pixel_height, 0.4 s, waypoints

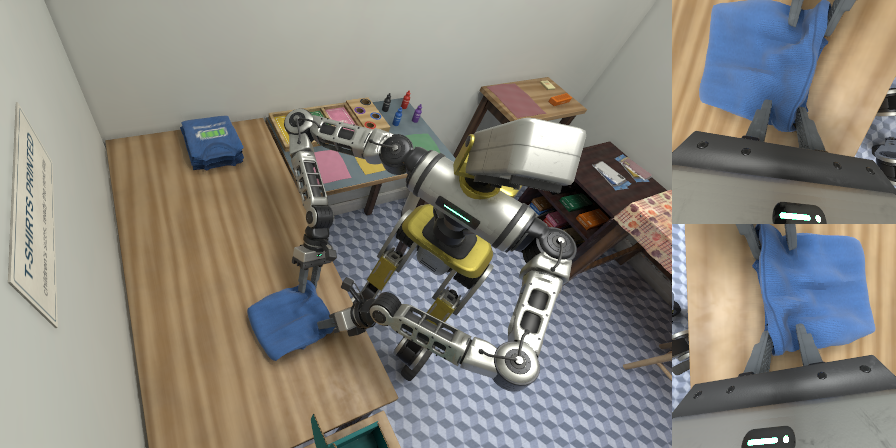R 65 990 544, -6 82 -57, -75 -41 -51, 34. L 123 989 437, -55 82 16, 76 41 51, 34. Base. Camera 1028, 12 78 61, 99 -15 0

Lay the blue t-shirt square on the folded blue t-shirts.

R308282056504500494504 L328318057504500495499 B500500500
